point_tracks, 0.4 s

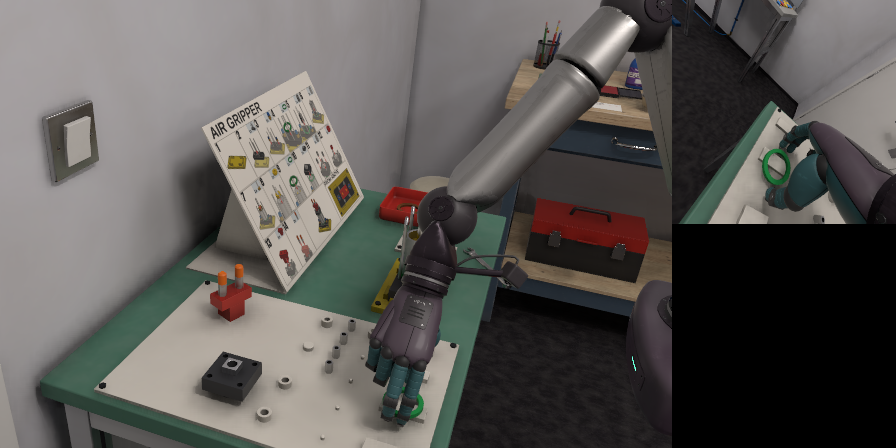R 87 219 823, -16 86 48, -33 41 -85, 61, tips 15 8 125, 23 85 126, 6 85 126, -10 41 66, -22 39 59. Base. Camera 588, 6 -89 -46
0: (423.4, 319.6, 0.765)
1: (410.0, 373.8, 0.857)
2: (394.7, 414.3, 0.788)
3: (0.015, 0.008, 0.125)
4: (0.023, 0.085, 0.126)
5: (0.006, 0.085, 0.126)
6: (-0.010, 0.041, 0.066)
7: (-0.022, 0.039, 0.059)
base: (0.000, 0.000, 0.000)

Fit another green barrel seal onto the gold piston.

0: (422.5, 323.5, 0.768)
1: (409.2, 377.4, 0.860)
2: (394.2, 417.5, 0.792)
3: (0.015, 0.011, 0.125)
4: (0.023, 0.083, 0.126)
5: (0.006, 0.083, 0.126)
6: (-0.010, 0.041, 0.065)
7: (-0.021, 0.040, 0.059)
